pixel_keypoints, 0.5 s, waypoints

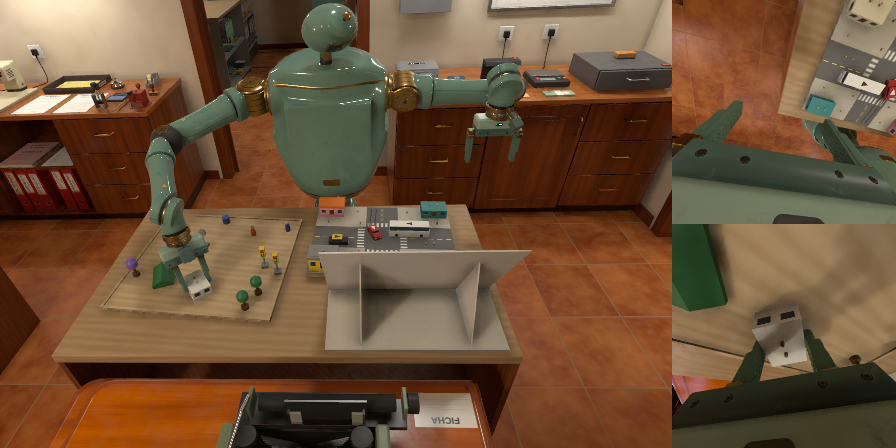R -373 155 1104, 23 90 37, 81 -38 44, 52. L 429 -188 1154, 4 79 61, -100 2 5, 110. Base. Camera 812, -4 -79 -61

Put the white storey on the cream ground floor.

R342518489347585492369570488 L660338500 B500500500
